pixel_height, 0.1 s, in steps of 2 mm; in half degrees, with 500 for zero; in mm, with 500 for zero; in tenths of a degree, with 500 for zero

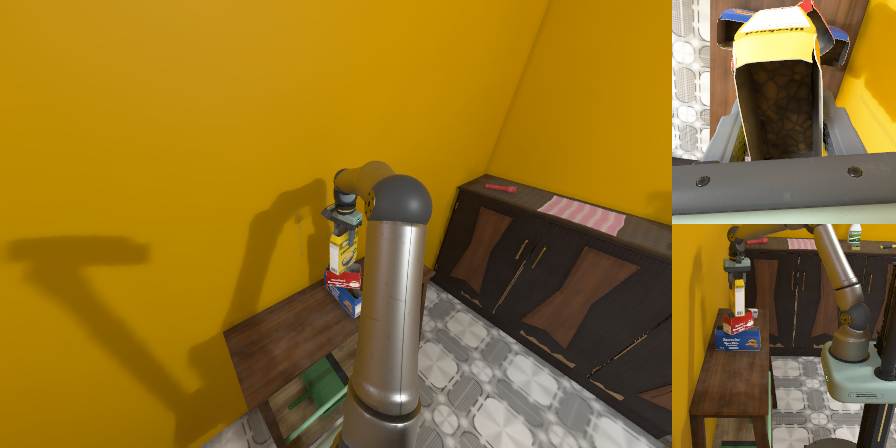R 30 492 644, 0 100 -1, -78 0 62, 47. Base. Camera 1536, 0 55 83, 100 0 0

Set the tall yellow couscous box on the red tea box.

R344240519501500499492 B500500500
